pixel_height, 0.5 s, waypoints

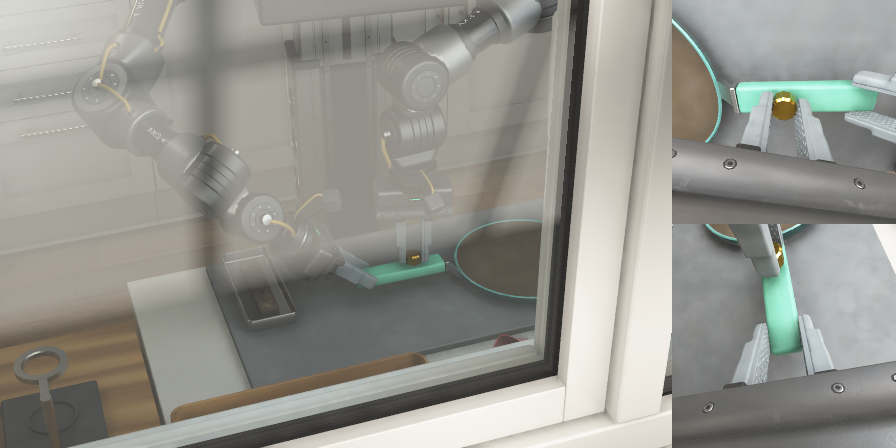R 5 941 1369, 73 64 22, 29 0 -96, 29. L 80 922 1391, 0 100 0, -100 0 -5, 22. Camera 1003, -2 53 85, 100 4 0

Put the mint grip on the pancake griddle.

R362273061500500500471 L412252081500500499497
